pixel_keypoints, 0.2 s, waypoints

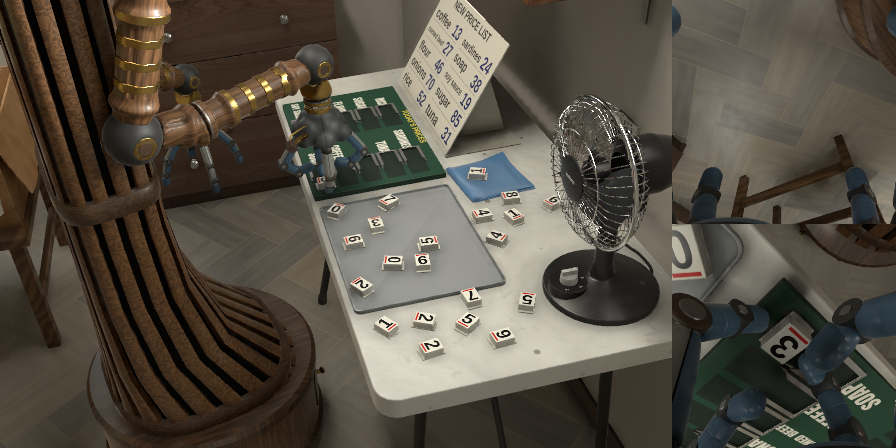R -24 -103 1853, 8 81 59, -21 -56 80, 43, tips 0 -31 178, 34 0 132, 0 33 179, -34 0 132. L -380 -157 2333, 8 81 58, 44 50 -75, 195, tips 0 110 179, 110 0 179, 0 -110 179, -110 0 179. Base. Camera 1774, -8 -81 -58

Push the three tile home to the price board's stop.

R483360498491438500486419497t500500500i500500500m500500500r500500500 L360362500 B500500500
